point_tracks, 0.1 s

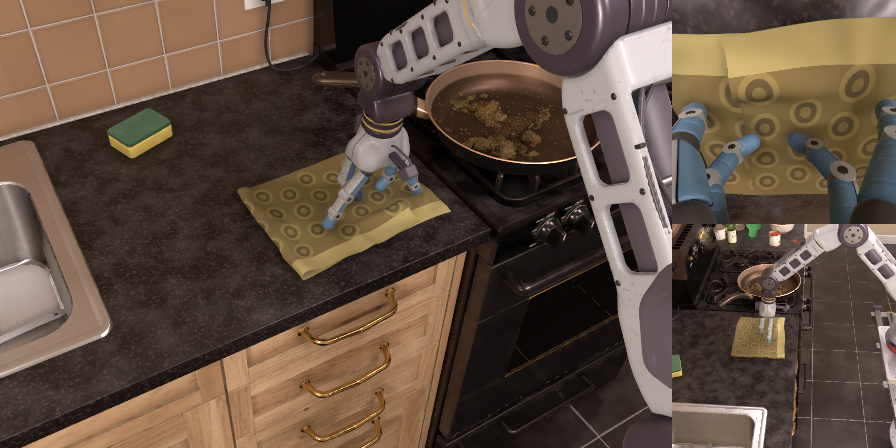R 55 -42 1125, -7 67 74, -85 35 -40, 126, tips 18 -79 145, 18 89 139, -18 11 147, -18 -33 146. Base. Camera 772, 2 -72 -69
0: (377.9, 140.4, 1.036)
1: (405.6, 182.1, 1.154)
2: (330.4, 212.4, 1.095)
3: (0.018, -0.079, 0.145)
4: (0.018, 0.089, 0.139)
5: (-0.018, 0.011, 0.147)
6: (-0.018, -0.033, 0.146)
base: (0.000, 0.000, 0.000)

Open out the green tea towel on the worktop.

0: (379.6, 144.2, 1.043)
1: (405.2, 187.1, 1.161)
2: (330.7, 215.6, 1.099)
3: (0.019, -0.072, 0.147)
6: (-0.018, -0.033, 0.147)
